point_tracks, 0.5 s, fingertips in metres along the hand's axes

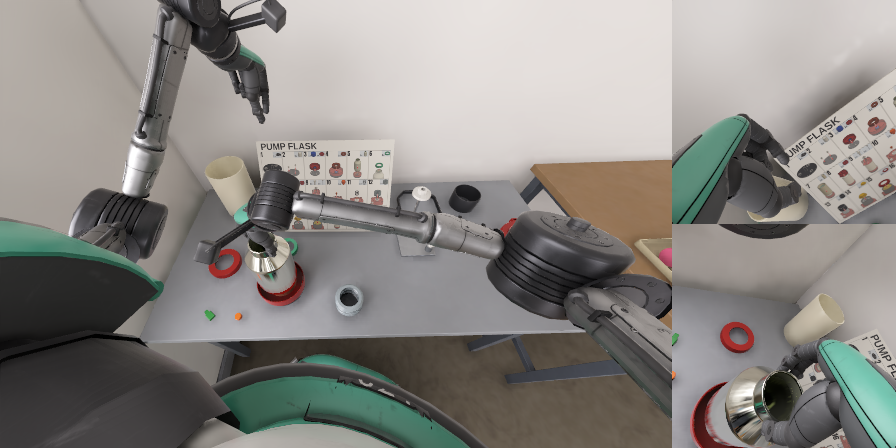R -160 41 486, 2 61 80, -73 -53 43, 52, tips 15 13 124, 24 80 125, 6 80 125, -10 43 56, -22 42 51. L -158 -244 487, 3 61 79, -5 79 -61, 12, tips 15 -28 125, 15 -66 125, 6 -44 74, -10 -40 66, -22 -39 59. Base. Head 19 48. Camera 1343, -2 -61 -79
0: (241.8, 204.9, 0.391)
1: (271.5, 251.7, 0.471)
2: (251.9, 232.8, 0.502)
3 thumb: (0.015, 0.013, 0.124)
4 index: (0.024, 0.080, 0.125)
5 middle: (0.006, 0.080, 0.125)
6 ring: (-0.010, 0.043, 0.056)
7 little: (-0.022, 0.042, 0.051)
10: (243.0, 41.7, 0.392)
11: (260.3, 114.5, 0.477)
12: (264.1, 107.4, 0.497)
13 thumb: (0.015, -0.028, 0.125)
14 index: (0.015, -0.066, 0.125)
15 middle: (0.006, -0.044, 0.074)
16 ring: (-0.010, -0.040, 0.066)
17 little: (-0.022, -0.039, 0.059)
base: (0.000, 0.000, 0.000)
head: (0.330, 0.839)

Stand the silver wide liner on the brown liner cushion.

0: (237.7, 197.1, 0.376)
1: (271.6, 249.2, 0.452)
2: (246.9, 225.6, 0.490)
3 thumb: (0.015, 0.003, 0.124)
4 index: (0.024, 0.090, 0.125)
5 middle: (0.006, 0.089, 0.125)
6 ring: (-0.010, 0.041, 0.059)
7 little: (-0.022, 0.042, 0.054)
10: (243.0, 41.7, 0.392)
11: (260.4, 114.5, 0.477)
12: (264.1, 107.4, 0.497)
13 thumb: (0.016, -0.028, 0.124)
17 little: (-0.021, -0.039, 0.059)
